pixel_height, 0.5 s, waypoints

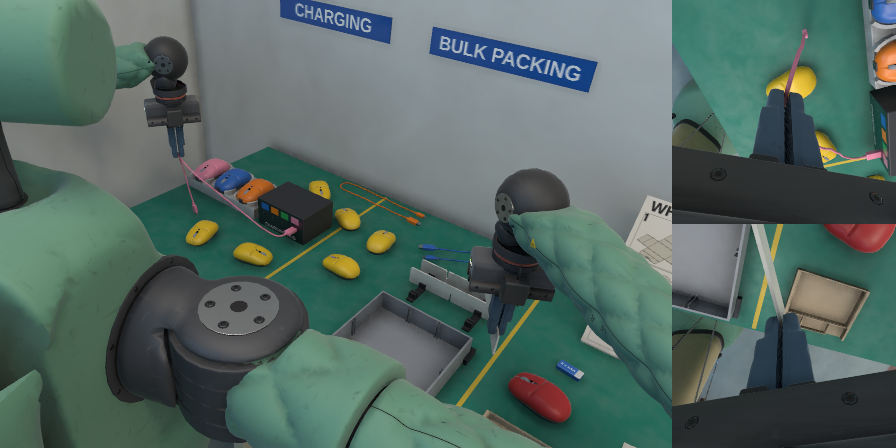R 259 550 578, 0 100 0, 99 0 -15, 1. L -335 551 1108, 0 100 0, 94 0 35, 3. Base. Camera 750, 2 55 83, 100 -4 0

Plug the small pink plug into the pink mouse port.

R496324200500500500499 L177152192500469499501 B500500500
